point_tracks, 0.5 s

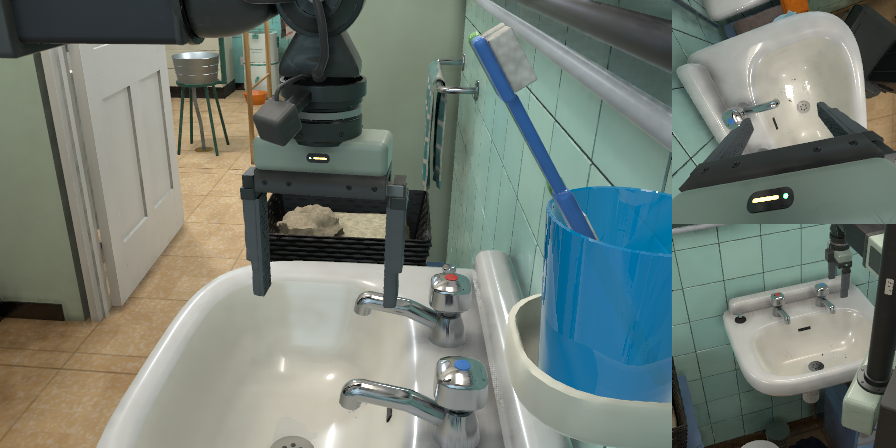R -10 56 569, 0 92 40, -98 -7 17, 110. Camera 508, 0 -92 -40
0: (323.1, 159.5, 0.521)
1: (394.3, 290.0, 0.558)
2: (256.8, 277.8, 0.580)

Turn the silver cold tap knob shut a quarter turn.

0: (322.8, 115.0, 0.505)
1: (395.9, 252.4, 0.543)
2: (254.6, 241.1, 0.564)
